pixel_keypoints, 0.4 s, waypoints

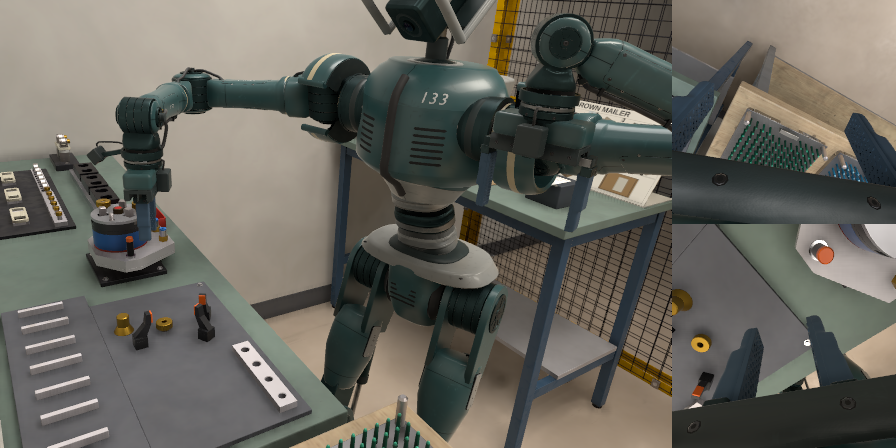R -347 9 1003, -6 93 37, -11 -38 92, 38. L 249 -21 713, -7 92 38, 76 29 -58, 110. Base. Camera 536, 6 -92 -38

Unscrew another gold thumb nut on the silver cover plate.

R301365565293460568317450557 L706339500 B500500500
